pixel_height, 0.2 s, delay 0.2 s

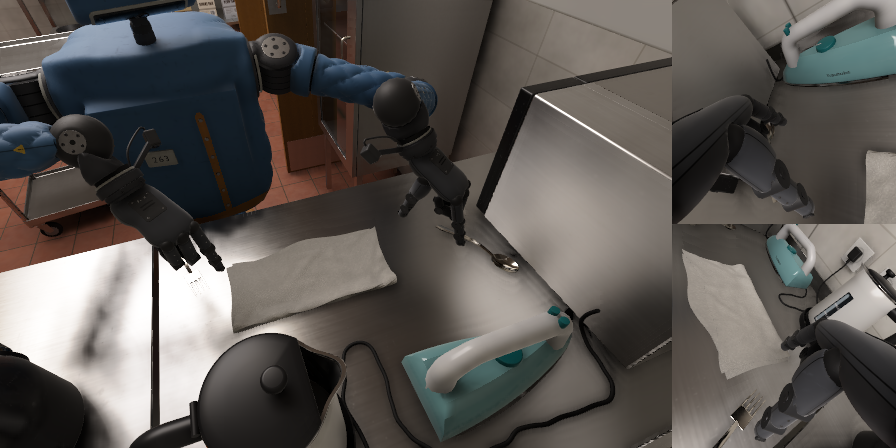R -250 454 366, 0 100 2, 83 1 -56, 66, tips 17 -10 123, 29 102 125, 6 44 75, -13 40 67. L 170 453 436, 0 100 -1, -84 1 54, 68, tips 17 11 123, 29 -103 125, 6 -44 75, -13 -40 67. Camera 553, -1 72 69, 100 1 0

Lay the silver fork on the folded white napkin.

R186253089505480499489t500508501i500493500m500500500r500500500 L440224093498466498480t500489502i499510502m500500498r500500500
